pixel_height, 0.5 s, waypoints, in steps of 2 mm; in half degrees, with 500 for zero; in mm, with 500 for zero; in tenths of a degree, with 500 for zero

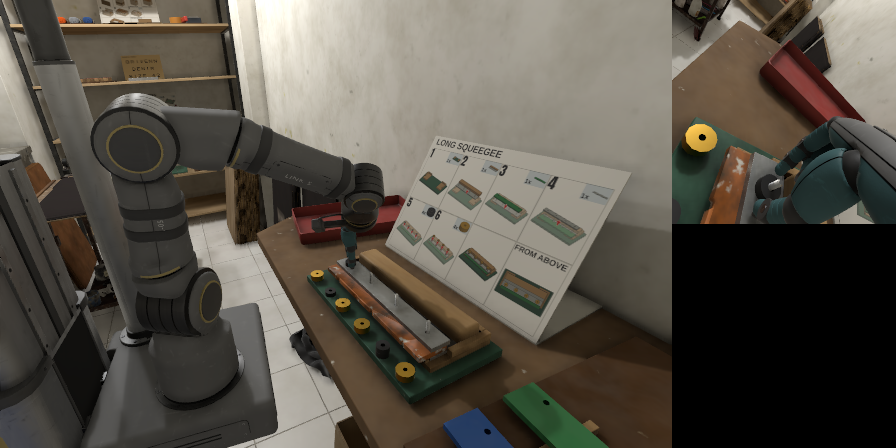R 13 362 643, 0 100 2, -9 -2 100, 17, tips 13 18 105, 12 59 106, 5 36 62. Base. Camera 1280, -2 40 91, 100 5 0

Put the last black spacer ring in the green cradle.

R349259456500498500483t500509499i501489499m500500500 B500500500
